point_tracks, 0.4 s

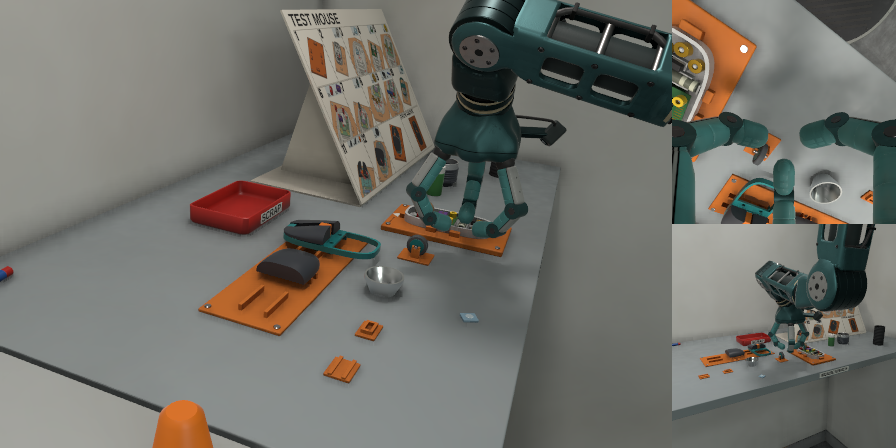R 149 7 701, -8 93 37, -33 33 -89, 30, tips 0 -23 137, 20 12 136, -20 12 137. Base. Camera 307, 8 -92 -38
0: (478.6, 128.9, 0.656)
1: (463.9, 221.8, 0.723)
2: (458.1, 236.0, 0.679)
3: (0.000, -0.023, 0.137)
4: (0.020, 0.012, 0.136)
5: (-0.020, 0.012, 0.137)
base: (0.000, 0.000, 0.000)

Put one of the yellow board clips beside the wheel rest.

0: (470.5, 118.1, 0.721)
1: (462.0, 205.0, 0.786)
2: (447.1, 215.0, 0.746)
